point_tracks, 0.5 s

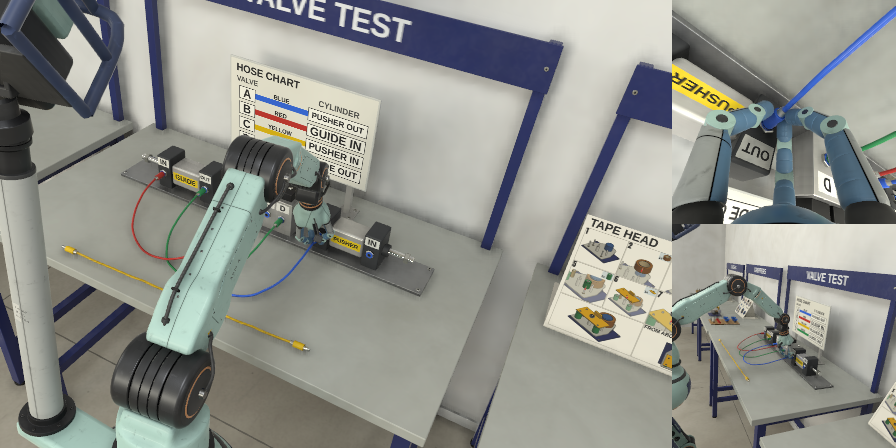R -62 37 1540, 0 61 79, -95 -24 19, 12, tips 0 -22 148, 6 7 145, -10 6 146. Base. Camera 1032, 11 -79 -60
0: (310.4, 208.7, 1.445)
1: (317.6, 238.4, 1.537)
2: (306.3, 235.5, 1.543)
3: (0.000, -0.022, 0.148)
4: (0.006, 0.007, 0.145)
5: (-0.010, 0.006, 0.146)
base: (0.000, 0.000, 0.000)

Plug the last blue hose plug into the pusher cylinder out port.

0: (310.7, 209.3, 1.444)
1: (319.5, 239.4, 1.535)
2: (305.0, 235.6, 1.543)
3: (0.000, -0.035, 0.148)
4: (0.007, 0.008, 0.145)
5: (-0.008, 0.002, 0.146)
